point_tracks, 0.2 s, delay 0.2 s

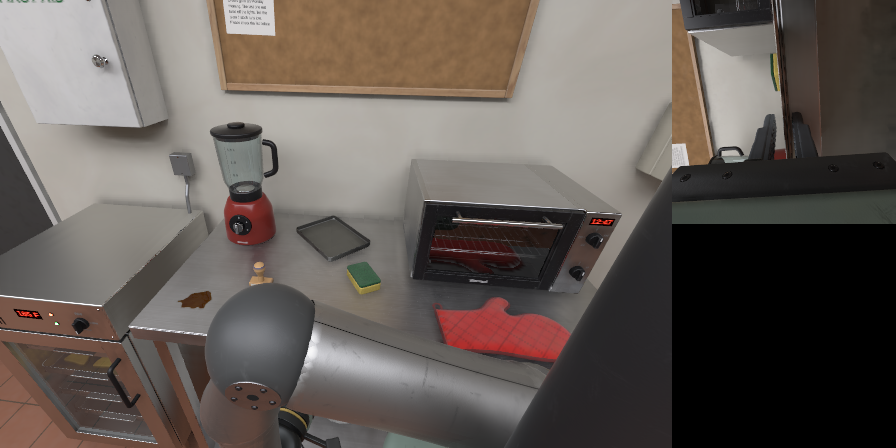R -32 288 650, 37 -47 80, -1 86 51, 18. Base. Camera 579, 1 -86 -51
0: (293.4, 412.2, 0.554)
1: (320.1, 352.1, 0.640)
2: (320.3, 363.3, 0.660)
base: (0.000, 0.000, 0.000)

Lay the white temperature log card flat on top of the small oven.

0: (293.7, 408.9, 0.548)
1: (320.5, 351.5, 0.640)
2: (320.6, 357.5, 0.650)
